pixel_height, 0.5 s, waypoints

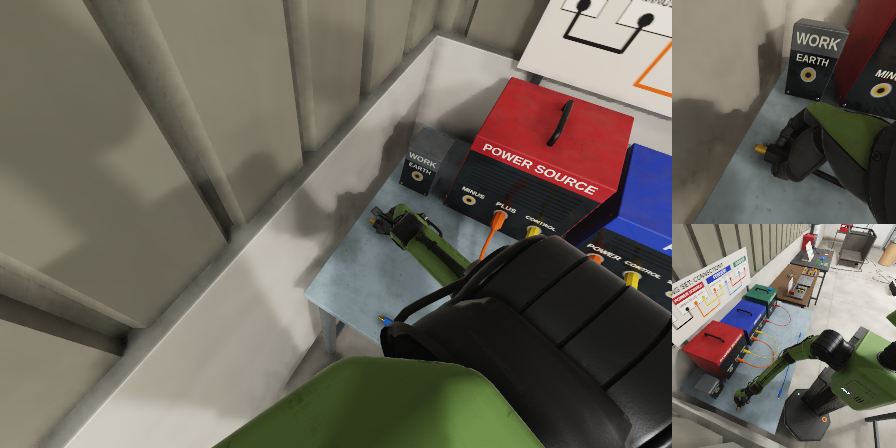R 136 778 481, -39 90 18, 58 9 81, 24, tips 15 25 125, 24 65 125, 7 64 126, -10 40 66. Base. Head -33 58. Camera 800, 0 85 53, 100 0 0

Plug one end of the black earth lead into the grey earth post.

R383224021500500500482t503528490i498486496m499487494r500500497 B500500500
